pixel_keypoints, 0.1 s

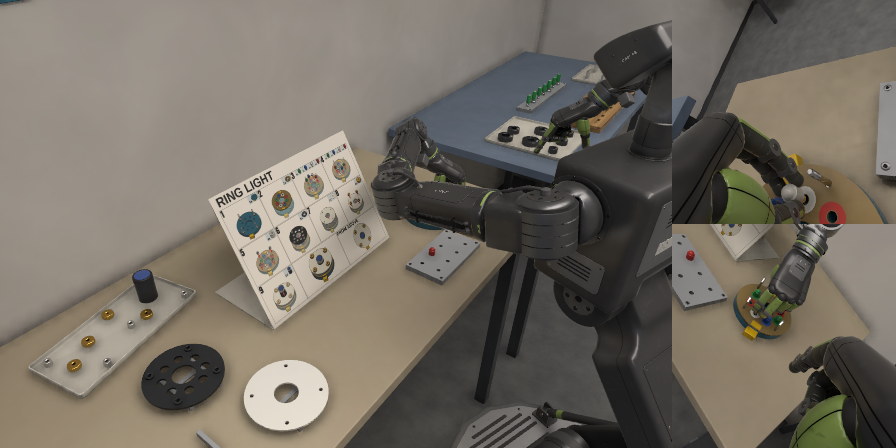R 568 -183 1291, 1 84 54, -98 -11 19, 72, tips 15 -12 123, 15 105 124, 7 44 75, -10 40 66, -21 39 60. L 301 -57 1379, 3 84 54, -100 1 6, 7, tips 14 -33 124, 24 -55 126, 6 -55 125, -10 -43 56, -22 -42 51. Base. Camera 1614, -2 -83 -55

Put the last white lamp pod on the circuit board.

R734322500744393500702388501t501500500i500500501m500500500r500500500l500500500 L613408502606468502613468502t501488497i497509497m500504499r499500500l501501500 B500500500
